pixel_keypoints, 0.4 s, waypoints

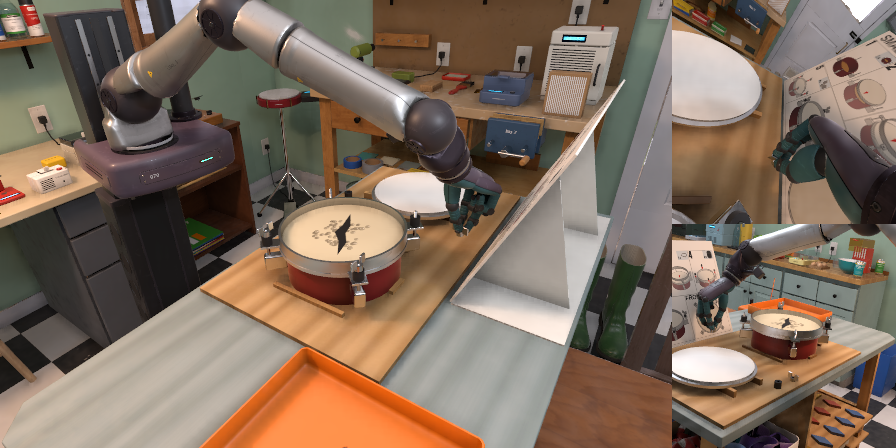R 227 0 785, 5 87 50, 83 -31 47, 0, tips 15 39 124, 24 50 125, 6 52 125, -10 43 56, -22 42 51. Base. Camera 469, -5 -86 -50

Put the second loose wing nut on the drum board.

R629433523619524521626519521t502514495i498493497m499493497r500500500l500500500 B500500500
